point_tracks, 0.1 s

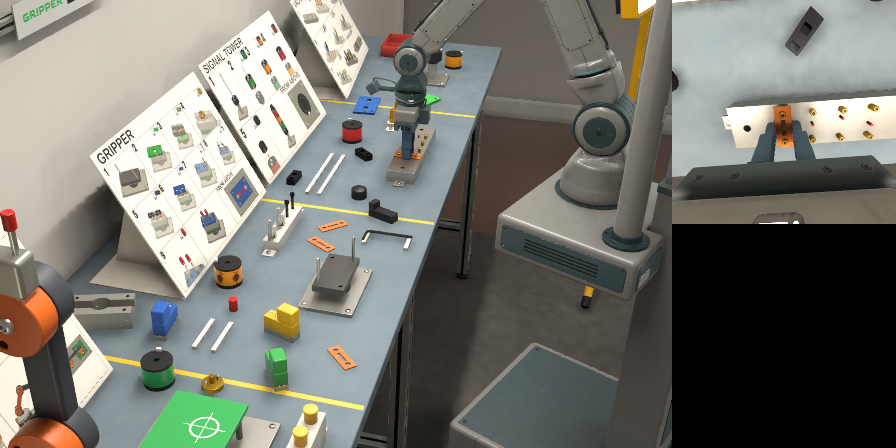R 164 -165 1983, 0 86 50, 27 -49 83, 21. Base. Camera 899, 0 -86 -50
0: (409.0, 101.3, 1.922)
1: (405.1, 154.3, 1.966)
2: (408.6, 146.8, 2.000)
base: (0.000, 0.000, 0.000)

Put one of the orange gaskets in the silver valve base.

0: (408.9, 102.6, 1.924)
1: (405.7, 153.6, 1.976)
2: (407.8, 150.0, 1.993)
